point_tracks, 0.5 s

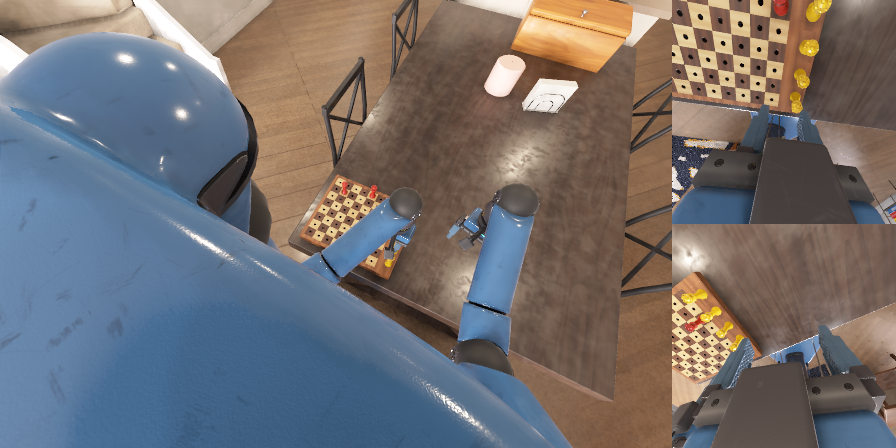R 356 57 761, 0 45 89, 72 62 -31, 94. L 154 56 831, -1 45 89, 87 44 -21, 42. Camera 911, 0 -45 -89
0: (489.3, 224.3, 0.654)
1: (449.6, 230.8, 0.779)
2: (486.4, 258.2, 0.743)
10: (395.4, 223.8, 0.724)
11: (397.1, 246.8, 0.825)
12: (377.8, 237.2, 0.838)

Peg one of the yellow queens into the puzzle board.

0: (489.4, 224.3, 0.654)
1: (449.7, 230.8, 0.779)
2: (486.4, 258.2, 0.743)
10: (401.3, 235.5, 0.732)
11: (402.5, 256.7, 0.833)
12: (383.0, 247.7, 0.845)
